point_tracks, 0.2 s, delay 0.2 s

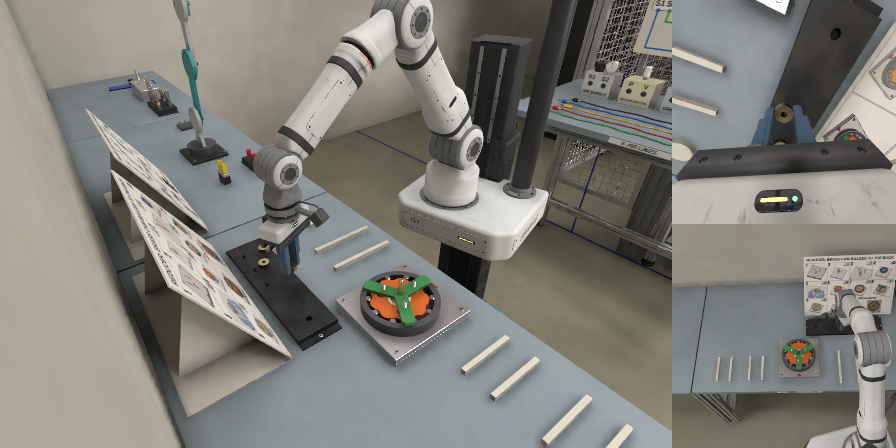R -96 83 864, 4 83 56, -47 51 -72, 24. Camera 619, -4 -82 -56
0: (283.2, 214.5, 0.796)
1: (294.9, 256.5, 0.879)
2: (283.4, 268.5, 0.848)

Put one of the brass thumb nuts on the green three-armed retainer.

0: (315.4, 214.9, 0.768)
1: (317.2, 260.0, 0.847)
2: (321.8, 268.8, 0.824)
